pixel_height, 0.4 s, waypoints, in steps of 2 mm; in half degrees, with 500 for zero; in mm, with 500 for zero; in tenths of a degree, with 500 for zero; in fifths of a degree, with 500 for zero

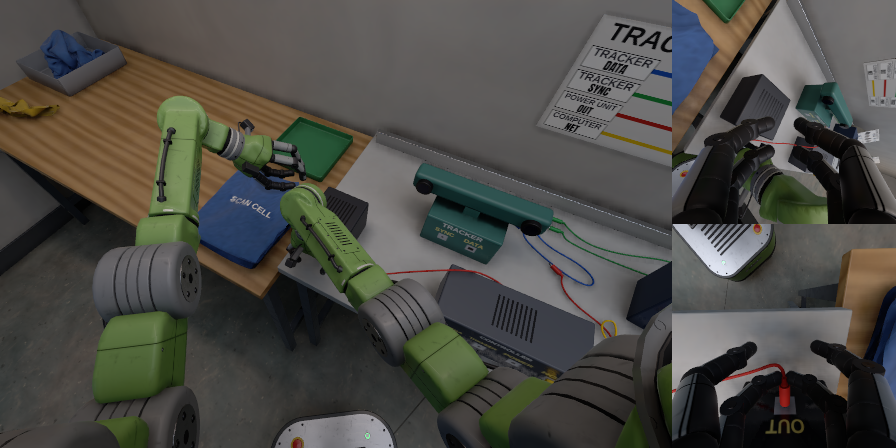R -58 776 427, 3 100 5, -88 0 48, 59, tips 18 -37 147, 18 38 147, -18 8 143, -18 -8 143. L -93 551 525, 69 70 18, 71 -70 4, 20, tips 18 18 146, 18 -18 147, -18 -18 147, -18 18 147. Base. Head -6 55. Camera 1667, 0 82 57, 100 0 0

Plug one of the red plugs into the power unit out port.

R316254447501500500501t500500500i500500500m500484492r500515492 L294173558500500500499i500501500m500500500r500500500 B500500500 E500500
